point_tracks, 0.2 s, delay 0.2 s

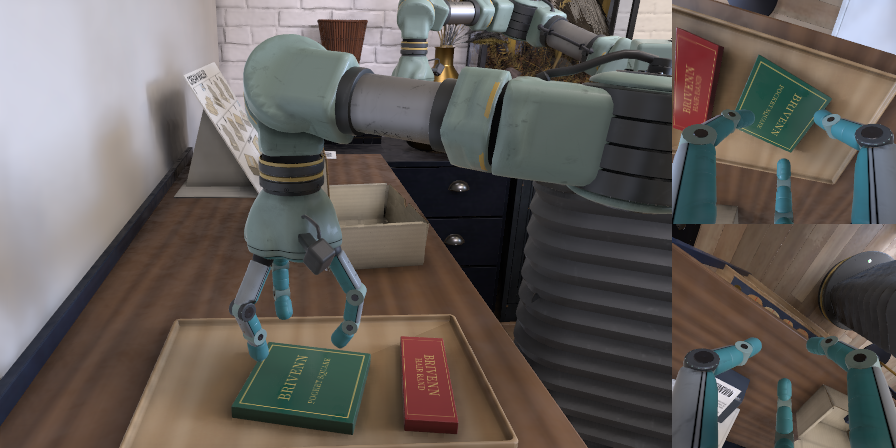R 170 -232 1285, -1 94 34, 18 34 -92, 59, tips 0 -37 146, 33 19 147, -32 19 146. L -42 106 571, -1 94 34, -67 25 -70, 76, tips 0 46 147, 40 -23 147, -39 -23 147. Base. Camera 370, 1 -94 -34
0: (412.0, 67.9, 1.245)
1: (403.9, 119.2, 1.322)
2: (414.5, 125.1, 1.249)
3: (0.000, -0.037, 0.146)
4: (0.033, 0.019, 0.147)
5: (-0.032, 0.019, 0.146)
10: (291.4, 215.5, 0.531)
11: (257.8, 345.8, 0.537)
12: (325.5, 310.2, 0.605)
13: (0.000, 0.046, 0.147)
14: (0.040, -0.023, 0.147)
15: (-0.039, -0.023, 0.147)
base: (0.000, 0.000, 0.000)

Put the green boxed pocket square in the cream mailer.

0: (412.0, 67.9, 1.245)
1: (404.0, 119.2, 1.322)
2: (414.5, 125.0, 1.249)
3: (0.000, -0.038, 0.147)
10: (291.8, 238.2, 0.538)
11: (237.3, 378.2, 0.526)
12: (341.2, 320.1, 0.631)
13: (0.000, 0.076, 0.147)
14: (0.066, -0.038, 0.147)
15: (-0.066, -0.038, 0.147)
